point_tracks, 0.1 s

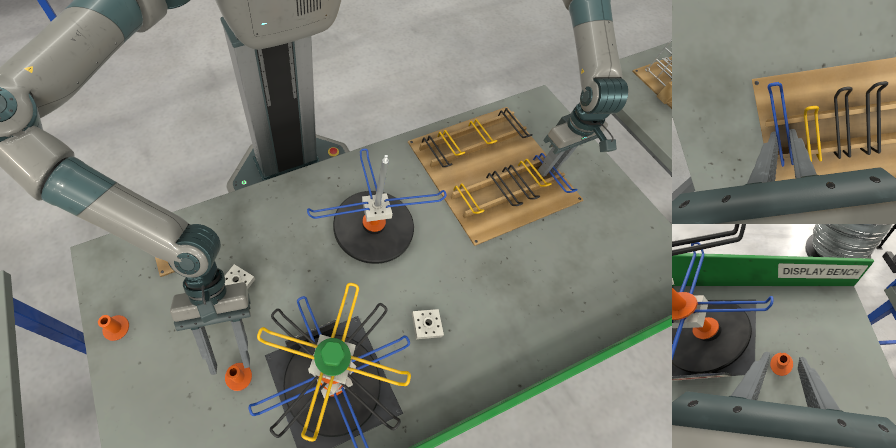R -206 268 834, 10 87 49, -98 17 -10, 52. L 560 -146 1134, -1 48 88, -92 35 -20, 21. Base. Camera 944, 1 -47 -88
0: (213.7, 314.1, 0.775)
1: (247.1, 357.6, 0.838)
2: (209.7, 365.3, 0.830)
10: (570.3, 137.8, 1.028)
11: (541.4, 169.9, 1.130)
12: (554.1, 164.9, 1.138)
base: (0.000, 0.000, 0.000)

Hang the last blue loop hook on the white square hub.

10: (571.5, 136.1, 1.023)
11: (545.7, 167.3, 1.127)
12: (551.9, 164.9, 1.131)
